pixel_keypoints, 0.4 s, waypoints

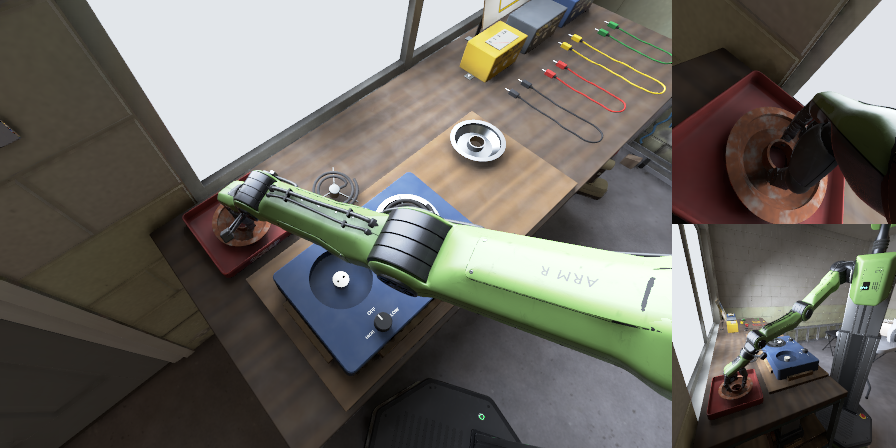R -211 -9 774, 1 47 88, -72 -61 34, 21, tips 16 22 124, 17 71 126, 6 45 63, -10 44 56. Base. Camera 696, -2 -47 -88

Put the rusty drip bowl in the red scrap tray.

R392449501414502499401484502t500497500i501503500m500500500r500500500 B500500500
